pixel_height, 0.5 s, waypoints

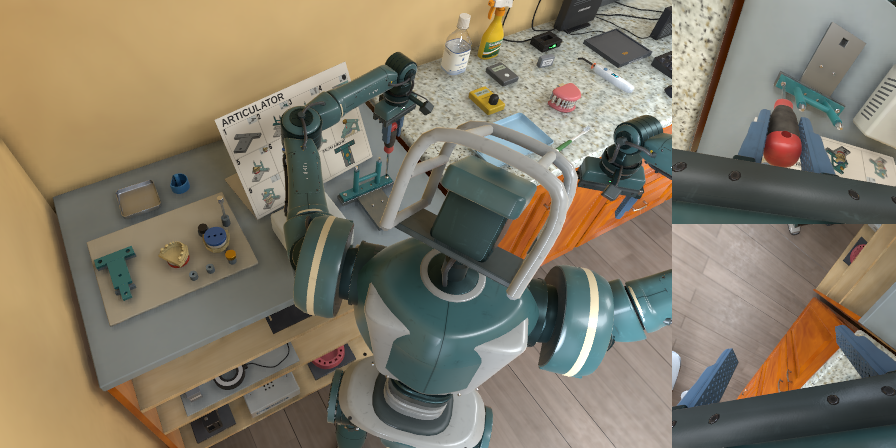R 556 831 673, 0 100 0, -97 0 25, 110. L 155 917 987, 0 100 1, -74 0 -67, 31. Base. Camera 1119, 0 80 60, 100 -1 0

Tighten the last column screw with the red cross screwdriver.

R589205288 L391134202500364499491 B500500500
